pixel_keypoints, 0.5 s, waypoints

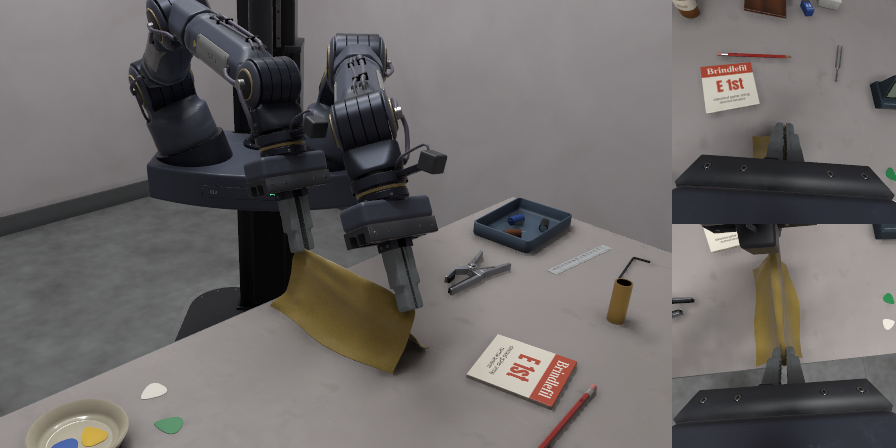R -48 25 953, 19 98 2, -74 16 -66, 7. L 87 90 822, 24 96 -13, -78 11 -62, 2. Camera 1278, 3 -91 -42

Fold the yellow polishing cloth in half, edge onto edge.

R448365481462495469450497471 L550434482561581467571581466
